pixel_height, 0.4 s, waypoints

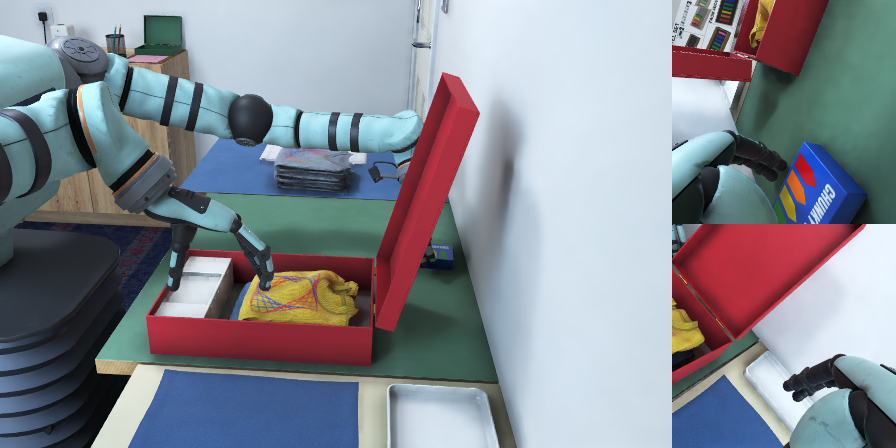R -118 332 582, 8 100 0, 100 -8 2, 81, tips 13 -9 104, 18 88 105, 3 89 105. L 169 485 977, 35 93 -5, 14 0 99, 75, tips 13 4 104, 18 -83 106, 4 -83 105. Base. Camera 512, 1 41 91, 100 -2 0

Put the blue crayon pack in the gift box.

Rt500500500i500500500m500500500 L426249020500500500499t500500500i500501499m500500500 B500500500
